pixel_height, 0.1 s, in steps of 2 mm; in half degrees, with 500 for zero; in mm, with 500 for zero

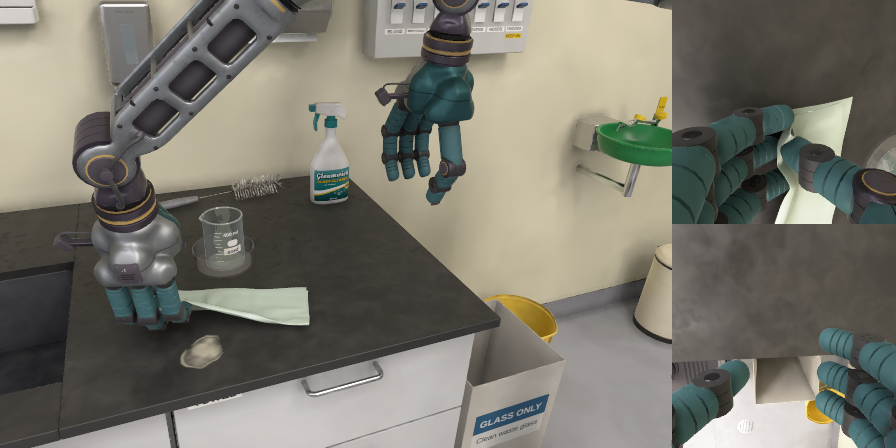R 179 382 954, -5 99 12, -38 -13 92, 70, tips 0 -51 232, 37 47 234, 0 48 235, -37 47 235. L -293 555 754, -2 94 33, -8 -33 94, 0, tips 0 12 231, 37 -3 233, 0 -16 237, -37 -1 233. Camera 1444, 1 46 89, 100 -3 0

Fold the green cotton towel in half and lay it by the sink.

R421177531500500500501t500500500i500501500m500501499r500500500 L142306444501504503500t500491496i500499500m500512496r500500500
